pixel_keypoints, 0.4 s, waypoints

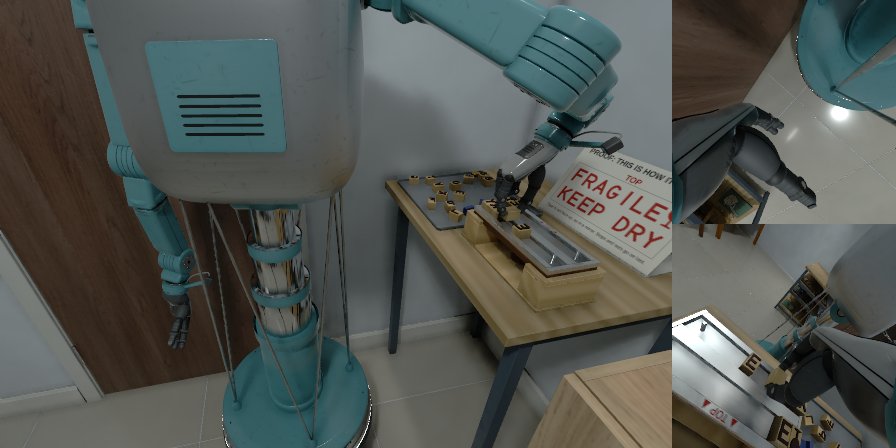R 353 -30 704, 3 85 52, -98 13 -16, 13, tips 15 25 124, 15 63 125, 7 45 63. L -415 309 906, -2 92 -40, 23 -38 -90, 96, tips 15 12 123, 21 -106 124, 4 -106 125. Base. Camera 1268, -3 -85 -52

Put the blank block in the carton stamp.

R687394504676478502667479505t501514497i502487496m500500500 L349607500t500500500
